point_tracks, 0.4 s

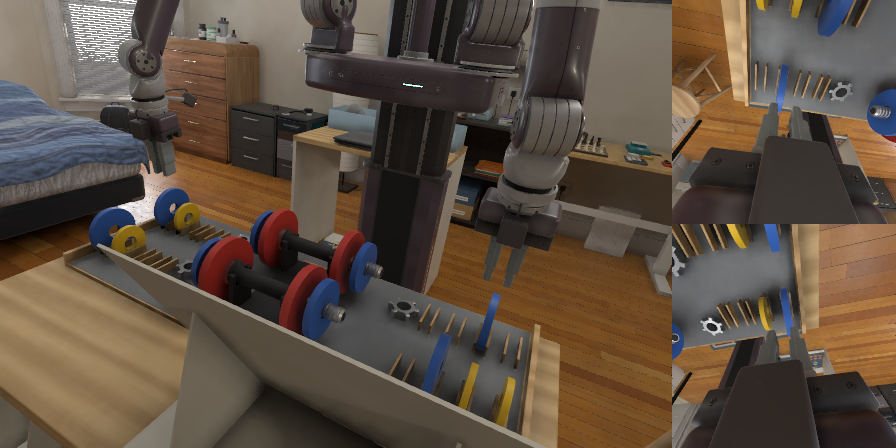R -376 -123 876, -2 85 53, -88 -27 40, 18. L 243 72 593, -1 83 56, -88 -28 39, 18. Base. Camera 455, 9 -90 -43
0: (151.2, 112.3, 0.812)
1: (169.6, 168.7, 0.868)
2: (157.4, 165.0, 0.883)
10: (520.8, 202.0, 0.526)
11: (485.6, 267.4, 0.600)
12: (512.0, 275.8, 0.585)
base: (0.000, 0.000, 0.000)

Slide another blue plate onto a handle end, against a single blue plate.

0: (150.5, 112.7, 0.816)
1: (168.8, 168.6, 0.873)
2: (156.7, 164.8, 0.888)
10: (523.6, 203.3, 0.527)
11: (488.6, 268.4, 0.602)
12: (515.1, 276.6, 0.587)
